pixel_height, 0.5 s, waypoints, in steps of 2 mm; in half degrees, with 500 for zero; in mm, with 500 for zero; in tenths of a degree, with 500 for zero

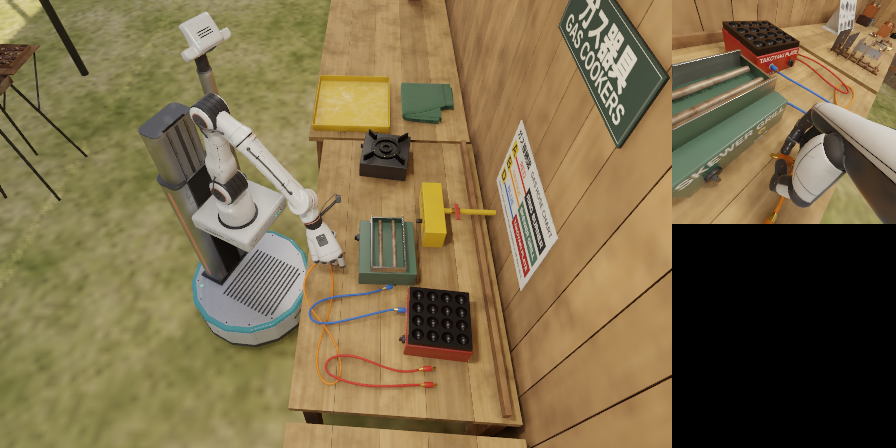R -15 1346 869, 23 94 25, 31 17 -93, 3, tips 27 47 155, 26 78 157, 9 64 89, -14 61 80, -31 59 72. Base. Camera 2212, -2 80 60, 100 2 0

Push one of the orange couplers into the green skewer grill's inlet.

R339258431489527491498t502516493i503487492m500501499r500500500l500500499 B500500500
